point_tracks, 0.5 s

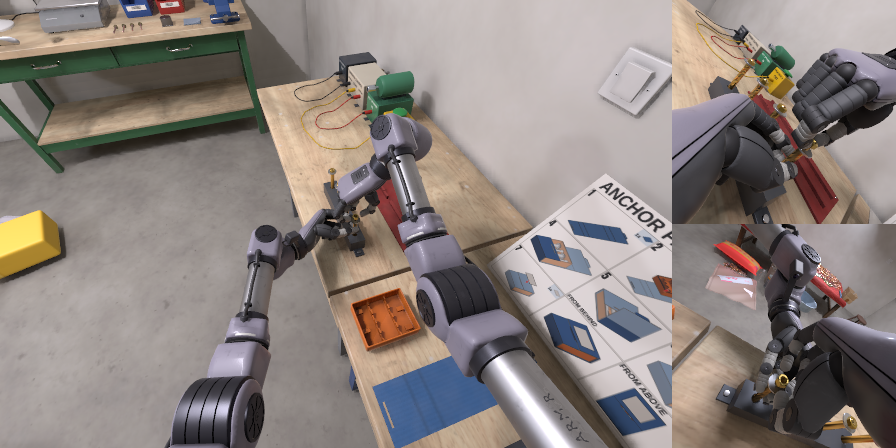R 44 -15 722, -1 62 78, -97 17 -15, 13, tips 15 27 109, 23 65 110, 5 44 74, -11 40 66, -27 38 59. L 43 5 743, 99 8 14, 2 78 -62, 5, tips 15 -37 124, 21 -56 125, 5 -57 126, -12 -43 56, -28 -40 51. Base. Head -16 52. Camera 1457, 0 -62 -78
0: (356.5, 180.2, 0.628)
1: (359.8, 215.5, 0.725)
2: (346.7, 217.8, 0.720)
3: (0.015, 0.027, 0.109)
4: (0.023, 0.065, 0.110)
5: (0.005, 0.044, 0.074)
6: (-0.011, 0.040, 0.066)
7: (-0.027, 0.038, 0.059)
10: (303.8, 221.3, 0.726)
11: (352.5, 229.1, 0.735)
12: (352.0, 221.4, 0.750)
13: (0.015, -0.037, 0.124)
14: (0.021, -0.056, 0.125)
15: (0.005, -0.057, 0.126)
16: (-0.012, -0.043, 0.056)
17: (-0.028, -0.040, 0.051)
base: (0.000, 0.000, 0.000)
head: (-0.273, 0.902)

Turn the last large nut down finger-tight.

0: (356.8, 180.3, 0.628)
1: (358.6, 215.9, 0.724)
2: (348.5, 217.6, 0.721)
3: (0.016, 0.032, 0.109)
4: (0.022, 0.060, 0.110)
6: (-0.012, 0.040, 0.065)
10: (303.8, 221.4, 0.726)
11: (352.6, 228.6, 0.736)
12: (352.1, 222.2, 0.749)
13: (0.017, -0.056, 0.117)
14: (0.020, -0.048, 0.122)
15: (0.005, -0.046, 0.121)
17: (-0.027, -0.040, 0.051)
